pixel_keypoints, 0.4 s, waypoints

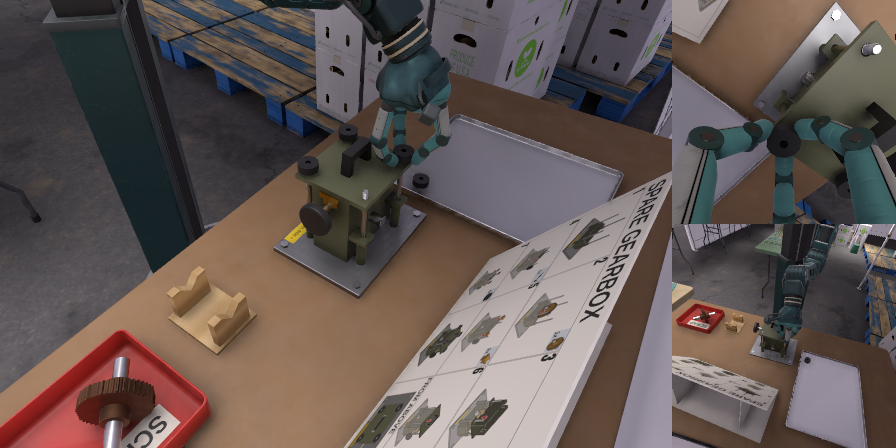R 101 -107 690, -1 71 71, -91 -30 29, 24, tips 0 -20 151, 17 10 151, -18 10 151. Base. Camera 571, 1 -71 -70

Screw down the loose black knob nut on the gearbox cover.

R576279498575396499557386497t500522487i471484480m528484480 B500500500
